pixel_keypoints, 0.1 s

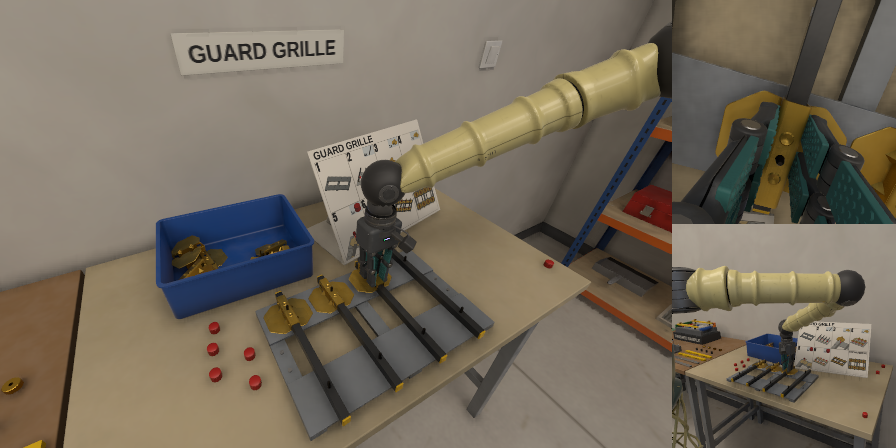R 87 111 708, -1 81 58, -87 28 -41, 20. Base. Camera 555, 1 -81 -58

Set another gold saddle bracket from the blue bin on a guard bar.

R541511504540571498533575509 B500500500
